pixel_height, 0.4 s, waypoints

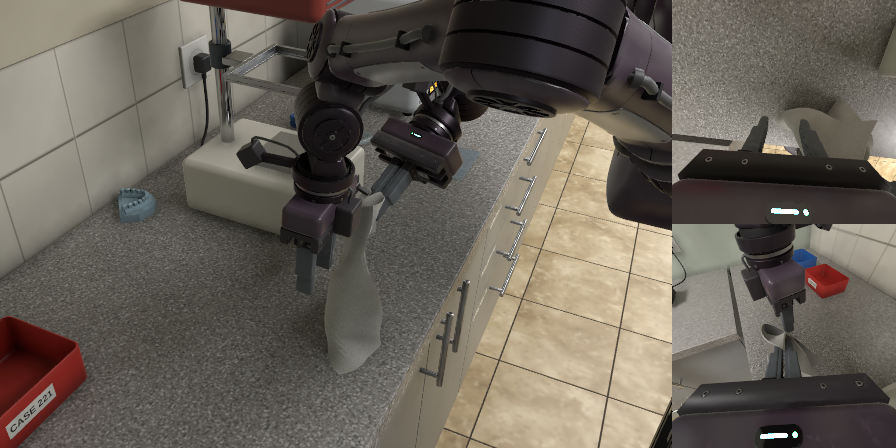R 57 465 709, -59 53 -61, -72 0 69, 2. L -17 509 633, -7 100 3, 39 0 92, 44. Camera 647, 1 57 82, 100 -2 0

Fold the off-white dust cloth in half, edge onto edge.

R373196198505499495498 L309274149514510512500
